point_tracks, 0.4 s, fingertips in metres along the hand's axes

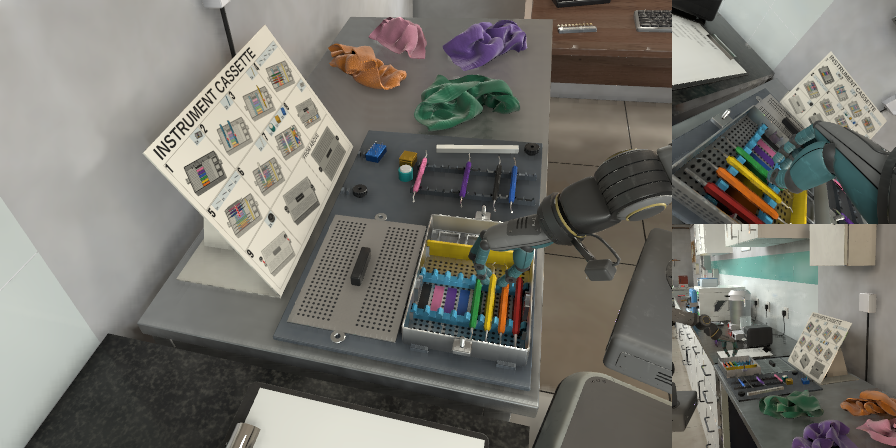R 216 73 726, -1 72 70, -93 -26 25, 9, tips 13 28 105, 18 50 105, 3 49 105. Base. Camera 642, -11 -74 -67
0: (515.7, 212.3, 0.642)
1: (504.3, 279.6, 0.722)
2: (482.9, 273.6, 0.729)
3 thumb: (0.013, 0.028, 0.105)
4 index: (0.018, 0.050, 0.105)
5 middle: (0.003, 0.049, 0.105)
base: (0.000, 0.000, 0.000)

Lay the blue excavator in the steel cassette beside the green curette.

0: (517.2, 202.8, 0.632)
1: (505.5, 272.1, 0.712)
2: (483.9, 266.0, 0.720)
3 thumb: (0.012, 0.028, 0.105)
4 index: (0.018, 0.050, 0.106)
5 middle: (0.003, 0.050, 0.105)
